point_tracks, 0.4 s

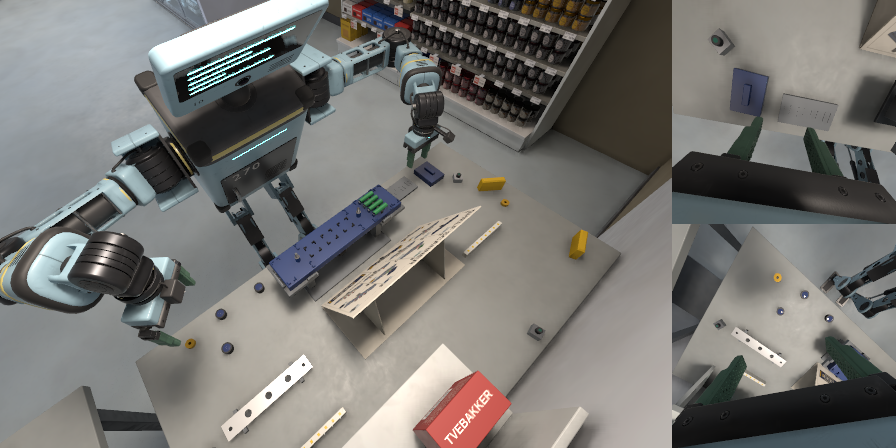R -306 170 604, 7 55 83, -3 -83 55, 110. L 275 -219 1034, 7 56 83, -78 54 -30, 58. Base. Camera 887, -7 -56 -83
0: (144.2, 286.1, 0.504)
1: (170.9, 343.8, 0.568)
2: (187.9, 278.5, 0.640)
10: (422.1, 129.4, 0.935)
11: (408.0, 163.7, 1.023)
12: (424.2, 152.7, 1.046)
base: (0.000, 0.000, 0.000)

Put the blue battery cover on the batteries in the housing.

0: (144.3, 286.1, 0.504)
1: (171.0, 343.8, 0.568)
2: (187.9, 278.5, 0.640)
10: (433.1, 129.4, 0.997)
11: (419.1, 161.7, 1.085)
12: (434.3, 151.2, 1.107)
